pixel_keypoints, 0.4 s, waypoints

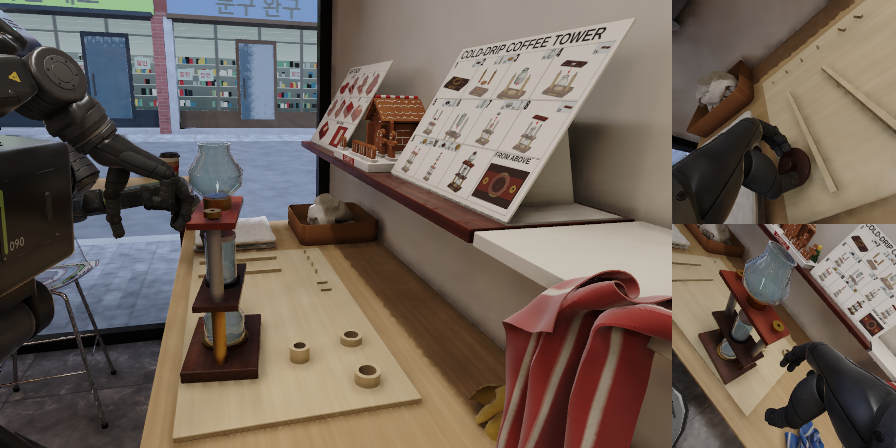R -277 1 663, -2 96 27, 83 -14 55, 65, tips 15 7 125, 23 87 126, 7 87 125, -10 40 66, -21 39 59. L -384 77 1441, -2 96 27, -94 7 -33, 31, tips 15 -24 124, 23 -70 125, 6 -70 125, -10 -40 66, -22 -39 60. Base. Camera 1281, 2 -96 -27

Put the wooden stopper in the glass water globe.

R305377500280506498344494502t500500500i500500500m500500500r500500500l499500500 L378480500374535501386533499t500494500i500508500m500508500r500500500l500500500 B500500500
